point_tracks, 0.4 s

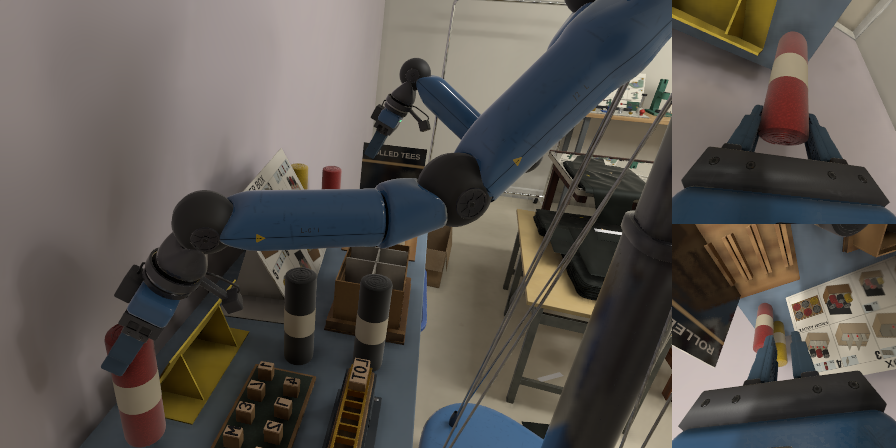R 98 -196 1202, -42 75 50, -32 40 -86, 22. L -282 164 603, -58 74 34, 4 44 -90, 58. Camera 626, 6 -90 -44
0: (393.4, 110.5, 1.142)
1: (373.5, 147.8, 1.221)
2: (369.5, 151.9, 1.184)
10: (165.2, 282.4, 0.563)
11: (113.4, 365.7, 0.568)
12: (135.6, 326.0, 0.638)

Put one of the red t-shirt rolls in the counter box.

0: (393.6, 110.4, 1.142)
1: (373.7, 147.8, 1.221)
2: (369.7, 151.8, 1.184)
10: (160.5, 213.4, 0.530)
11: (107.5, 297.8, 0.544)
12: (130.7, 269.1, 0.603)
